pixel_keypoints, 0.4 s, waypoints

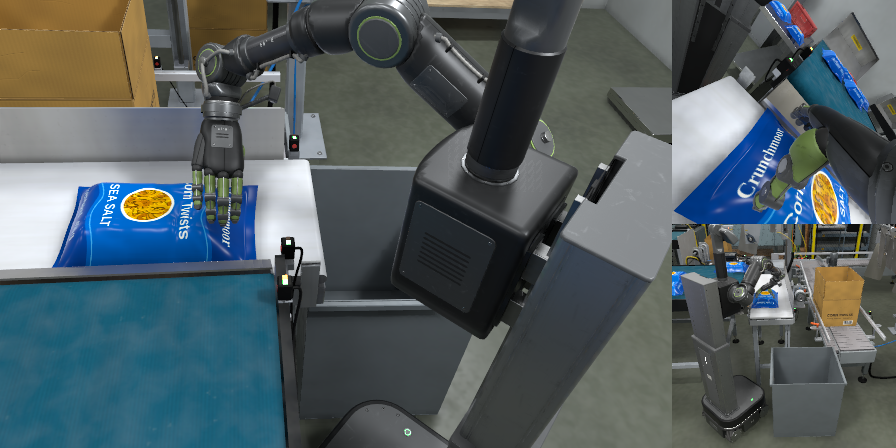R -182 -48 962, -15 74 65, 13 67 -73, 83, tips 16 -18 107, 25 115 100, 7 117 105, -12 117 101, -33 111 80. Camera 1570, 8 -72 -69

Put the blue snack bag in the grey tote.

R395372502393432502393490502t500500500i500500500r500500500l500500500
